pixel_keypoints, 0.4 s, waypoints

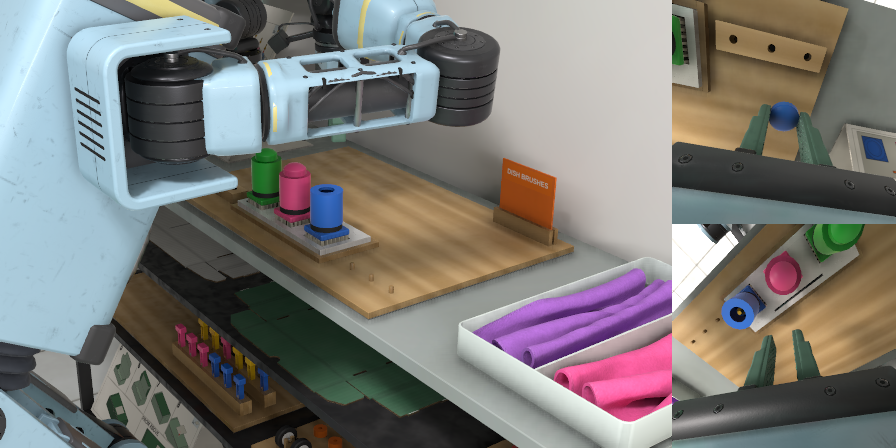R 1 -138 1496, 0 92 38, -18 -38 91, 21. L -158 -147 1737, 0 92 38, -56 -32 77, 32. Base. Camera 612, 0 -92 -38

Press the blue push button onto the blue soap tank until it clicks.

R569230497563356498570345497 L419240449415342450428353451 B500500500
